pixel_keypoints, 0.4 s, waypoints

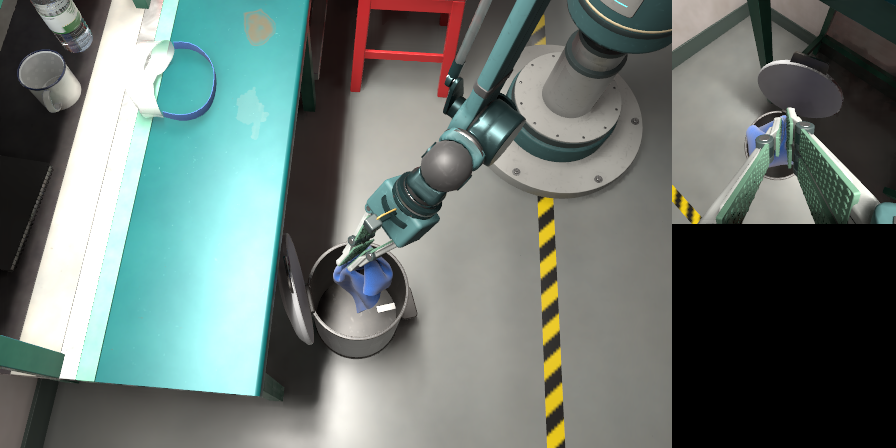R 38 70 1164, -48 54 69, -55 -80 25, 7. Camera 1720, -2 -35 -94

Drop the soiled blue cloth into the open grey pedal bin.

R540529570520575575515563574
